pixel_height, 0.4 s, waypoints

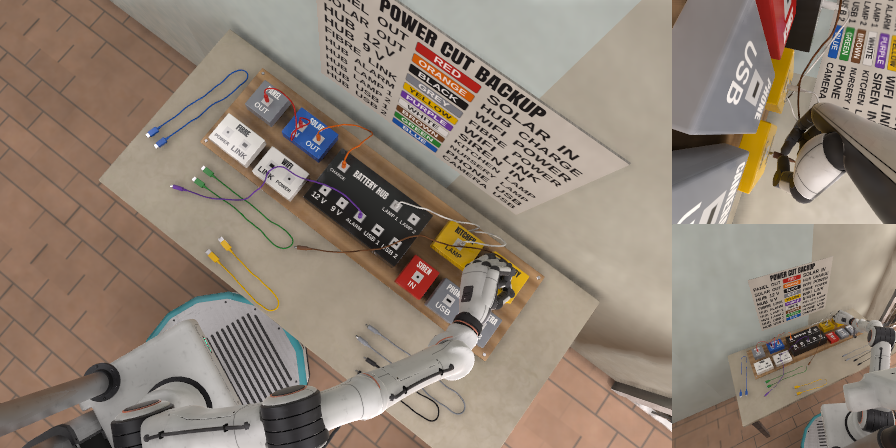R 439 1193 46, 88 43 20, -21 -3 98, 0, tips 24 54 155, 26 79 157, 10 64 90, -14 61 81, -31 59 73. Base. Camera 1277, 0 99 15, 100 0 0

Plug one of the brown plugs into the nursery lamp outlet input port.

R508275081500500500501t501504498i501495497m500500500r500500500l501500500
